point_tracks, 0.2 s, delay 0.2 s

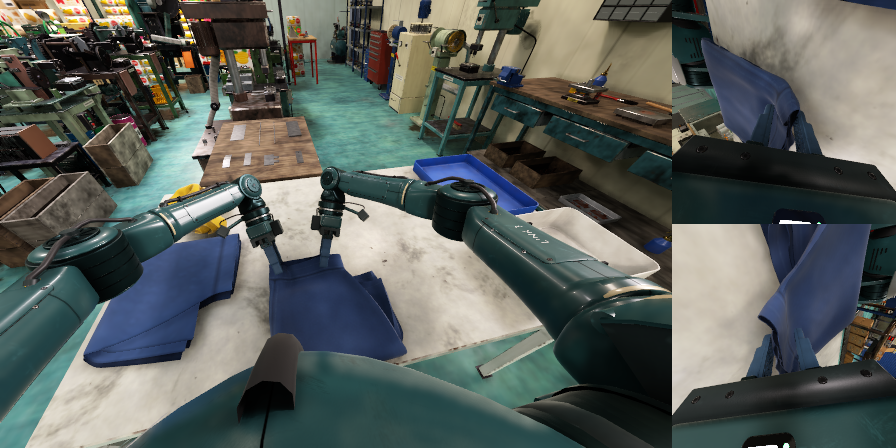R -33 95 584, -16 99 7, 13 9 -99, 29. L -146 109 570, 36 92 13, -13 -9 99, 28. Base. Head -12 44. Camera 514, 0 -72 -69
0: (329.3, 214.0, 0.575)
1: (321.5, 257.2, 0.608)
2: (322.9, 262.0, 0.560)
10: (258.8, 222.3, 0.554)
11: (278.8, 263.4, 0.594)
12: (276.5, 268.7, 0.546)
base: (0.000, 0.000, 0.000)
head: (-0.211, 0.767)

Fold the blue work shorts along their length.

0: (328.2, 206.2, 0.580)
1: (320.3, 248.5, 0.619)
2: (321.7, 253.5, 0.569)
10: (258.1, 213.9, 0.559)
11: (278.1, 254.2, 0.606)
12: (275.7, 259.9, 0.554)
